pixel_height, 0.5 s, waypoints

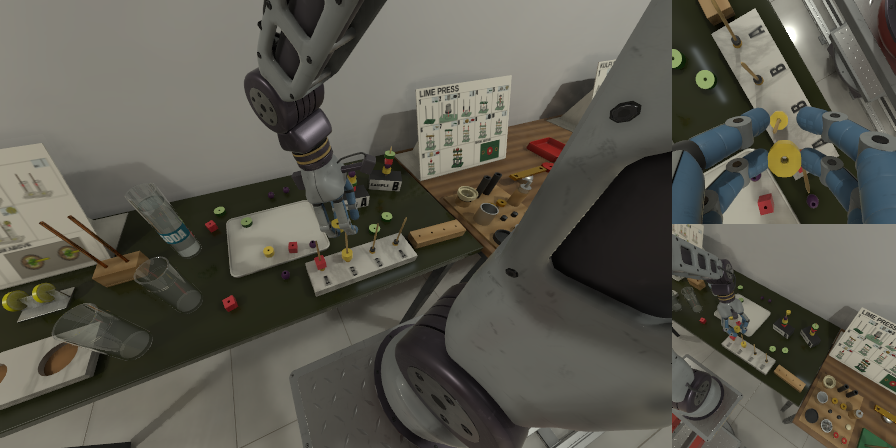R 18 341 308, 33 94 -4, -12 0 -99, 19, tips 18 -18 146, 18 18 146, -18 19 147, -18 -19 147. Base. Head -21 48. Camera 519, 0 75 66, 100 0 0

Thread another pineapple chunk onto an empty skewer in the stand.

R377211175500498499499i500499500m500491497r500509497 B500500500
